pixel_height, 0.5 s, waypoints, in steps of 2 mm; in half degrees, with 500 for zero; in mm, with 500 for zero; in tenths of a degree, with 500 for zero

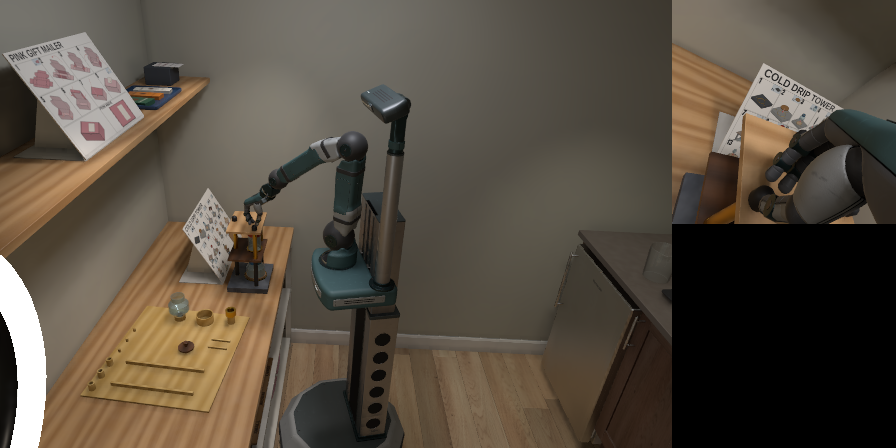R -285 920 1741, 0 100 0, -85 0 52, 12, tips 15 33 124, 24 60 126, 6 60 125. Base. Camera 1252, 2 47 88, 100 -4 0

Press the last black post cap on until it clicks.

R253221166500500500489t501507499i500495499m500495499 B500500500
